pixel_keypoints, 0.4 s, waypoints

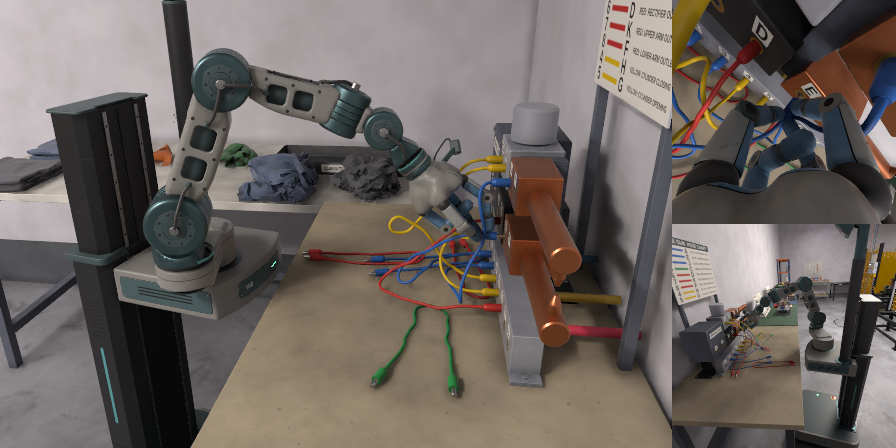R 259 15 1080, 68 71 21, -12 38 -92, 3, tips 0 -12 157, 26 0 158, 0 10 156, 23 0 98. Base. Camera 601, -2 -93 -38

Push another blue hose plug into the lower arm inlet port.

R594442500634508498635513503t500519488i500500500m500490495r500500501 B500500500
